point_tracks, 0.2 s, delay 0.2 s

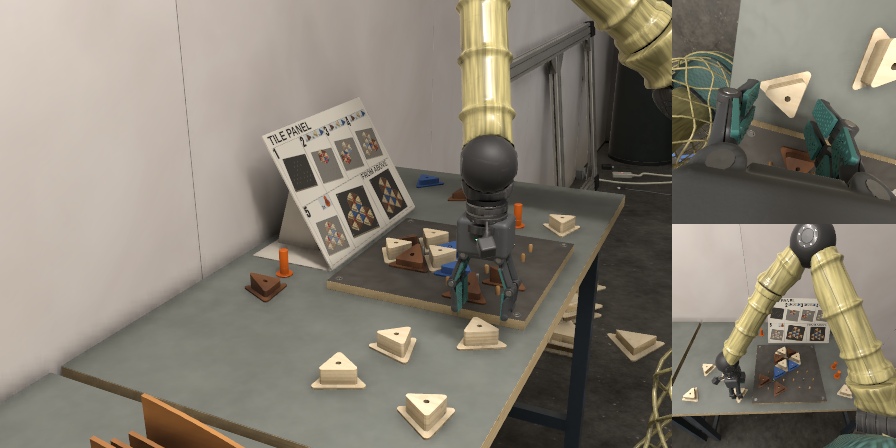R 237 125 1221, 4 93 36, -89 -13 43, 66. Base. Camera 625, -3 -94 -35
0: (485.0, 231.2, 1.178)
1: (509.1, 305.2, 1.202)
2: (456.7, 295.9, 1.239)
base: (0.000, 0.000, 0.000)

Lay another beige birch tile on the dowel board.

0: (484.3, 239.9, 1.180)
1: (508.5, 313.9, 1.203)
2: (456.3, 304.3, 1.241)
